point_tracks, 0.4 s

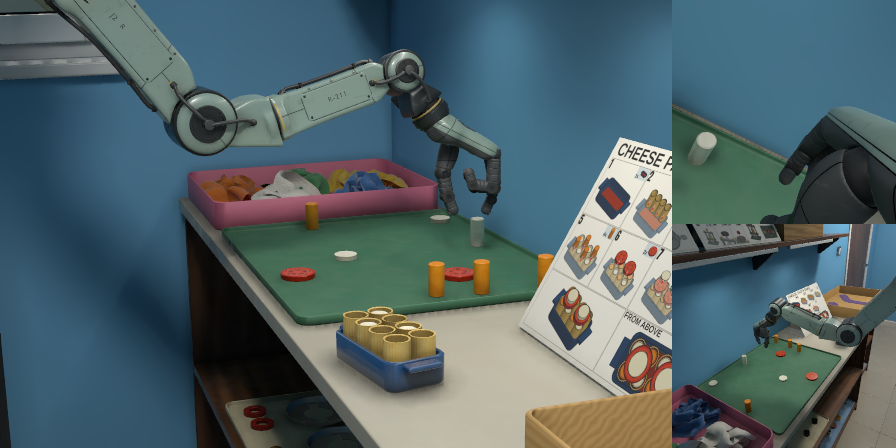R 230 -33 1859, 2 98 22, 100 -3 6, 22, tips 20 27 149, 20 85 150, 8 53 89, -13 48 79. Base. Camera 501, -2 -97 -23
0: (469.6, 134.5, 1.832)
1: (456.7, 204.4, 1.858)
2: (481.2, 203.6, 1.860)
3: (0.020, 0.027, 0.149)
4: (0.020, 0.085, 0.150)
5: (0.008, 0.053, 0.089)
6: (-0.013, 0.048, 0.079)
base: (0.000, 0.000, 0.000)

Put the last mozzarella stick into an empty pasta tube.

0: (474.7, 128.5, 1.902)
1: (462.6, 196.1, 1.926)
2: (485.7, 195.0, 1.932)
4: (0.020, 0.084, 0.150)
6: (-0.013, 0.048, 0.080)
